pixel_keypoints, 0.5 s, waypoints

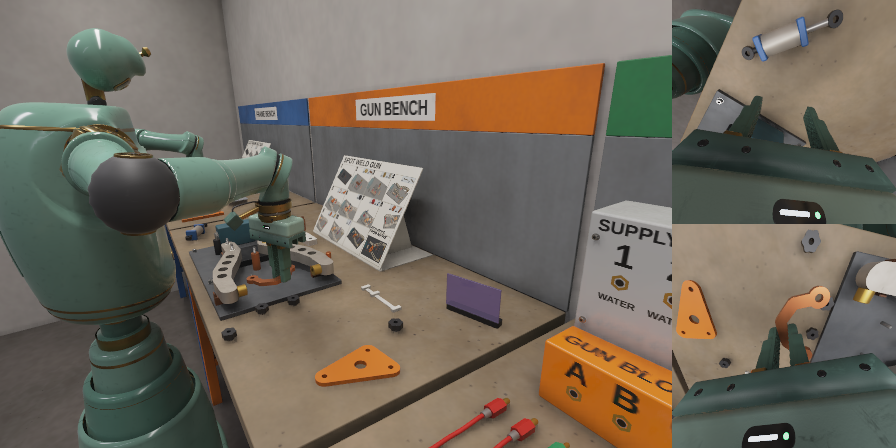R -110 101 747, 6 95 30, -78 -14 60, 13. L -470 -77 1336, 17 96 23, 56 -29 78, 59. Base. Camera 1287, -6 -95 -30

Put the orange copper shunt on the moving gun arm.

R436458650445534651438531637 L362418500 B500500500
